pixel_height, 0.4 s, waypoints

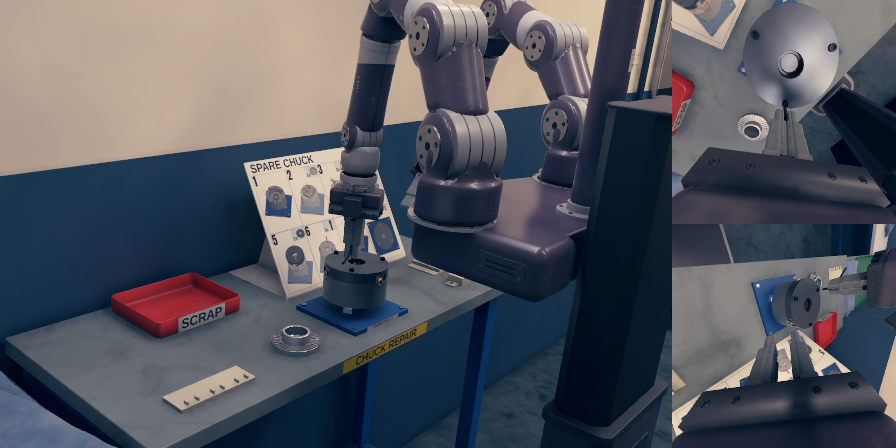R 193 423 1482, -47 71 -52, -47 -71 -53, 22. L 65 460 1285, 0 100 0, 97 0 -25, 4. Base. Camera 616, 2 30 95, 100 -7 0

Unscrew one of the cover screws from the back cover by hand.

R410206193 L344246167500550500496 B500500500
